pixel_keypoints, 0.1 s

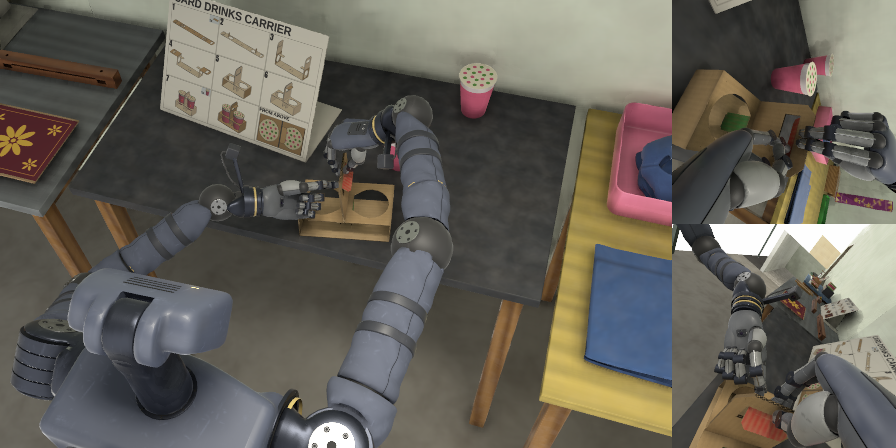R 12 -114 1487, -12 54 83, -95 -31 6, 0, tips 13 39 123, 24 50 124, 9 53 125, -10 43 56, -22 42 51. L -14 -61 1458, 92 4 -40, -40 11 -91, 0, tips 32 -78 95, 30 -96 125, 5 -40 64, -10 -38 59, -22 -38 54. Base. Camera 2104, -4 -59 -81

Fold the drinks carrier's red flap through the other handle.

R514364508510423506501419506t506528486i497489495m495486493r500500500l501499501 L438453496491452501494451501t500500500i499492498m500500500r500500500l500500500 B500500500
